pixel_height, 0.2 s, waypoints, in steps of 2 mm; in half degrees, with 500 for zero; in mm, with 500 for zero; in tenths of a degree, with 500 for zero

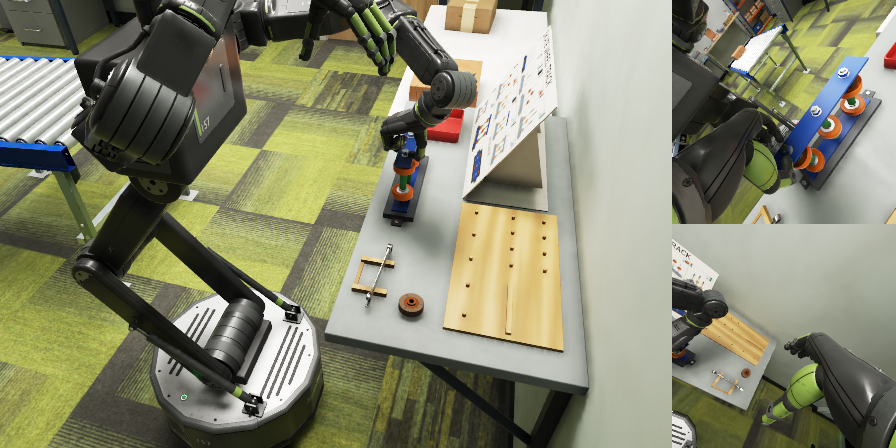R 3 318 707, 0 100 0, 96 0 -27, 96, tips 15 -12 123, 21 106 124, 4 106 125, -13 107 122, -28 104 102. L 123 654 946, -1 100 0, 78 1 -63, 13, tips 17 -27 107, 18 -65 108, 6 -44 67, -10 -42 58, -22 -41 53. Base. Camera 1599, -2 67 75, 100 3 0

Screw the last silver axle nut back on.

R345055641500500500500 L402155472500497499498t501498499i500499500m500500506r500503504l500501503 B500500500
